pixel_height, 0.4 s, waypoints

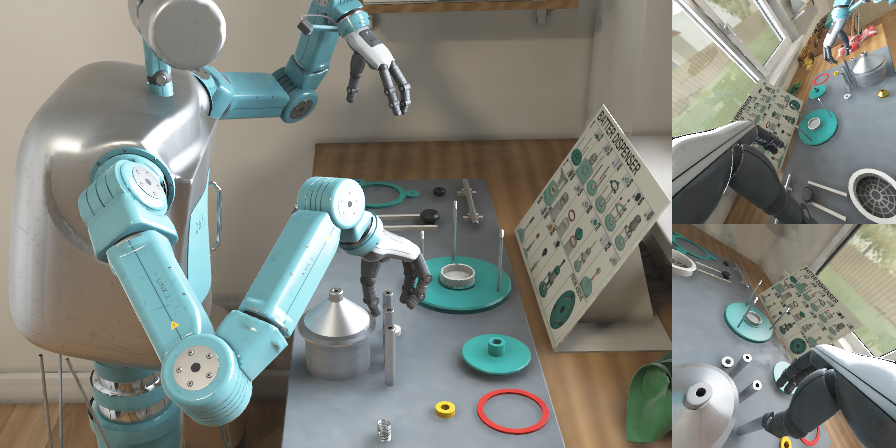R 62 722 1187, 1 100 0, 86 -1 50, 38, tips 15 19 125, 21 71 125, 4 72 125. L 55 593 1700, 0 100 -1, -75 1 66, 96, tips 15 12 123, 21 -106 124, 4 -106 125. Base. Camera 865, -1 45 89, 100 3 0

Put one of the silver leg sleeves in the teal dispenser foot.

R387307141500504501491t500505500i500497499m500497499 L374102271500500500500 B500500500
